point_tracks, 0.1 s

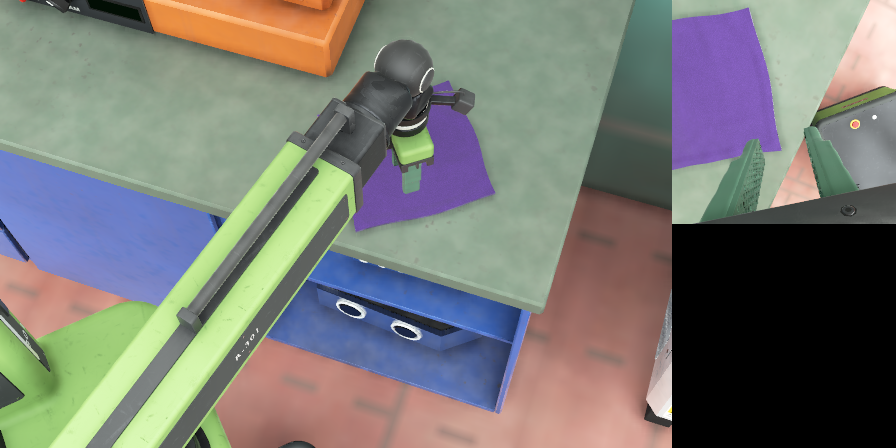R 103 -78 1515, 7 46 89, 29 84 -46, 38. Camera 2413, -6 -45 -89
0: (404.0, 126.4, 1.409)
1: (398.5, 154.2, 1.528)
2: (411.0, 186.7, 1.502)

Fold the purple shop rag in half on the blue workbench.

0: (379.2, 113.4, 1.421)
1: (375.2, 141.6, 1.541)
2: (386.2, 174.0, 1.514)
